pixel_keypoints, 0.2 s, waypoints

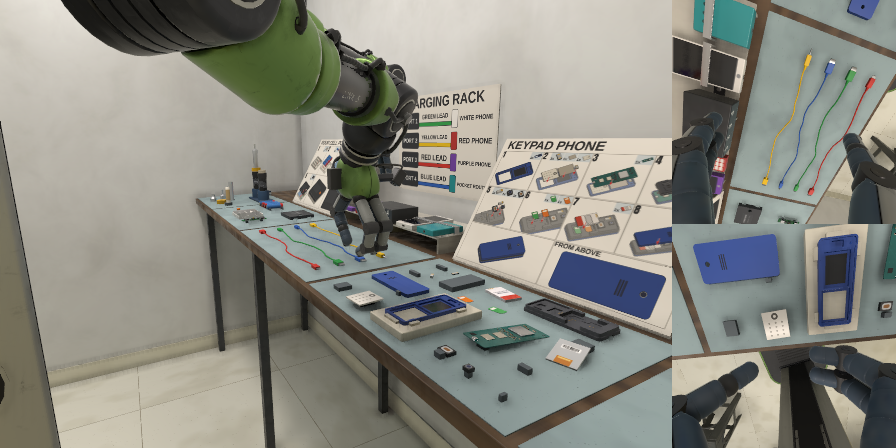R 33 42 652, 2 98 21, 44 18 -88, 48, tips 0 -33 129, 12 32 131, -12 32 131. L 74 -126 1018, 2 98 21, -77 15 -62, 126, tips 0 75 145, 12 -74 147, -12 -74 147. Base. Camera 280, -2 -98 -21

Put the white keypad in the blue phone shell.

R518426499510531496530545503t500500500i500500500m500500500 L528349500506427500549420500 B526484520
